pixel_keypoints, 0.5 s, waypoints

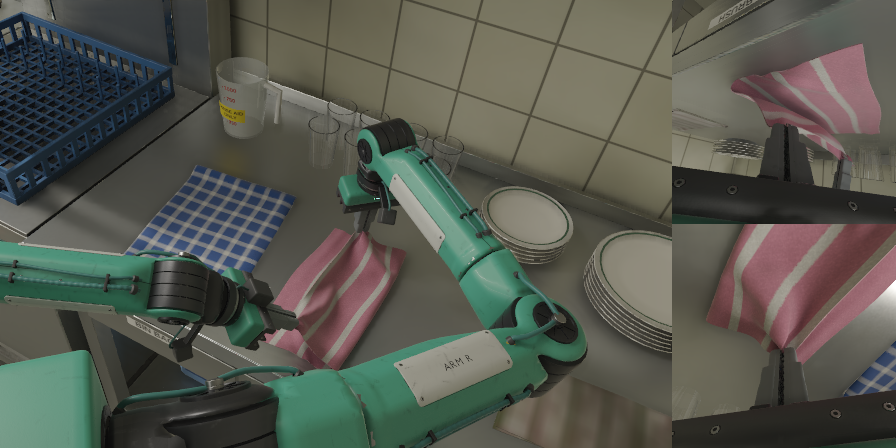R 48 1 1087, -15 59 79, -95 15 -29, 2. L -74 149 919, 62 30 72, -40 -67 63, 2. Camera 831, 9 -72 -69

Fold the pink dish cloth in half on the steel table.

R528435513524499510509502509 L388616511441633513447652510
